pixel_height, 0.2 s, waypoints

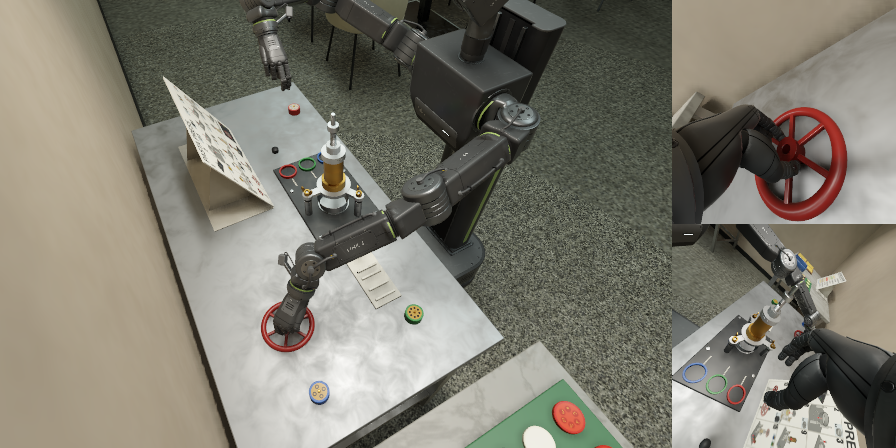R -148 594 936, 0 100 0, 39 0 -92, 45, tips 13 10 104, 20 68 106, 5 68 105, -8 34 55, -17 33 50. L -119 899 363, 0 100 0, 52 0 85, 16, tips 13 -19 104, 12 -58 105, 5 -38 53, -9 -35 47, -18 -35 42. Base. Camera 916, 0 80 60, 100 0 0

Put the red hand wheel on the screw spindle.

R281079322500501500501t500499500i500500500l500500500 L287324017501501500484t501488497i502513497m500500500r501501501l501501501 B500500500
